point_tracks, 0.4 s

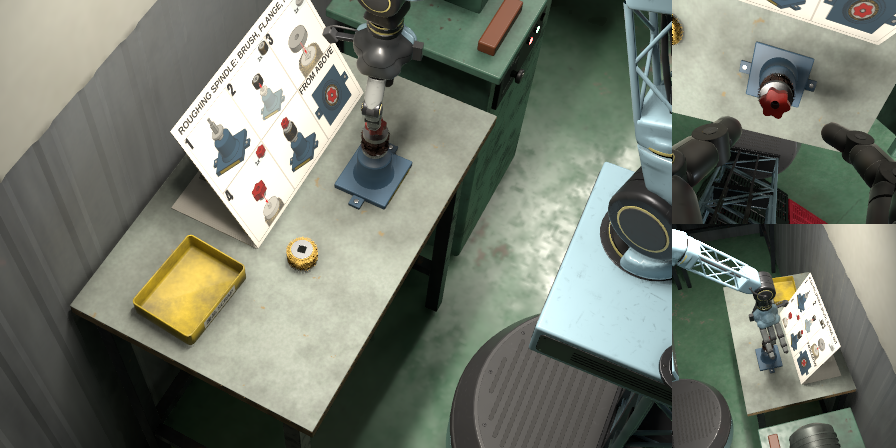R 80 -223 1825, 0 53 85, 27 -81 51, 74, tips 0 -52 176, 30 119 162, 0 46 178, -30 119 162. Camera 1656, 0 -53 -85
0: (382.9, 49.4, 1.723)
1: (373.7, 116.0, 1.801)
2: (387.1, 75.7, 1.849)
3: (0.000, -0.052, 0.176)
4: (0.030, 0.119, 0.162)
5: (0.000, 0.046, 0.178)
6: (-0.030, 0.119, 0.162)

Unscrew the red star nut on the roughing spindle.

0: (380.5, 55.2, 1.728)
1: (365.0, 118.0, 1.810)
2: (391.4, 84.2, 1.850)
3: (0.000, -0.048, 0.176)
4: (0.030, 0.123, 0.158)
5: (0.000, 0.044, 0.179)
6: (-0.030, 0.123, 0.158)
